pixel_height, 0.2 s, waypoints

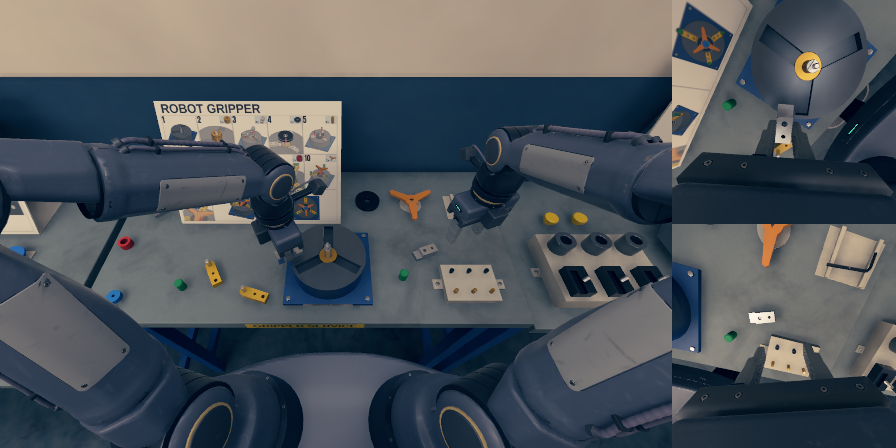R 272 523 350, 0 100 0, 94 0 34, 53. L -105 538 316, 0 100 1, 48 1 -88, 21. Base. Head 0 54. Camera 646, 0 81 58, 100 0 0

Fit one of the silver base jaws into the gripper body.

R464232123 L301255103499498499479 B500500500
